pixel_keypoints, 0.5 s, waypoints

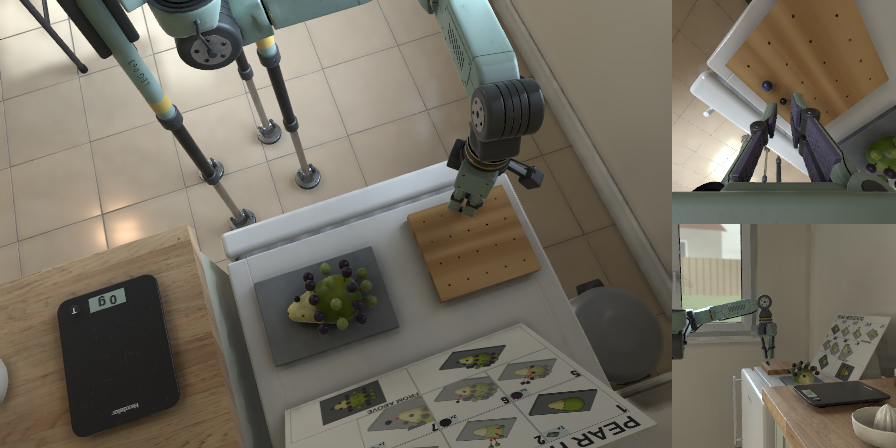R 219 -43 817, 5 39 92, -43 84 -34, 17. Base. Camera 1699, -6 -32 -94

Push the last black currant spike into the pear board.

R640421539627457534621484534 B500500500
